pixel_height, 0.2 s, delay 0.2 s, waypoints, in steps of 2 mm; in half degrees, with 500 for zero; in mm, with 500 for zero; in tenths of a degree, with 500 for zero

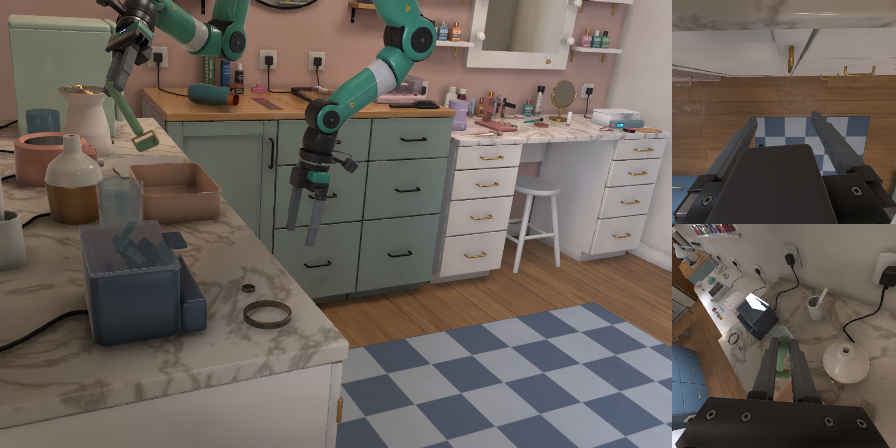R -381 190 1123, -1 59 -81, -83 45 33, 15. L -38 474 1202, -13 99 -8, -50 0 87, 80. Base. Camera 1349, 3 35 94, 100 -7 0

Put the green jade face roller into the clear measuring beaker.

R113082586493484516493 L300231437500500500500 B499499500
